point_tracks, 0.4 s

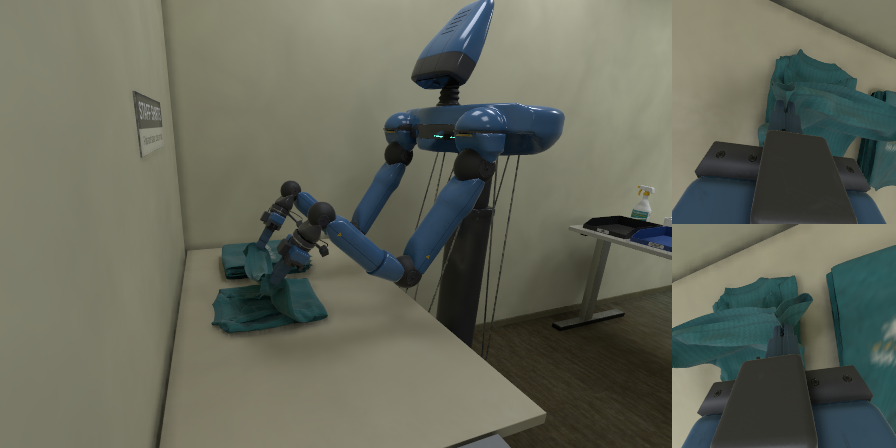R -267 75 1226, -46 88 -13, -34 -4 94, 3. L -170 152 965, -59 78 21, -32 -47 82, 3. Base. Camera 571, 3 -96 -27
0: (276.1, 214.7, 1.242)
1: (260.2, 244.6, 1.215)
2: (259.2, 243.9, 1.237)
10: (298.4, 244.5, 0.940)
11: (273.2, 274.9, 0.975)
12: (274.7, 279.9, 0.956)
base: (0.000, 0.000, 0.000)

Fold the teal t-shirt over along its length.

0: (285.3, 209.9, 1.245)
1: (267.3, 238.4, 1.218)
2: (266.3, 237.8, 1.238)
10: (309.2, 237.6, 0.949)
11: (281.7, 267.5, 0.977)
12: (283.2, 271.7, 0.960)
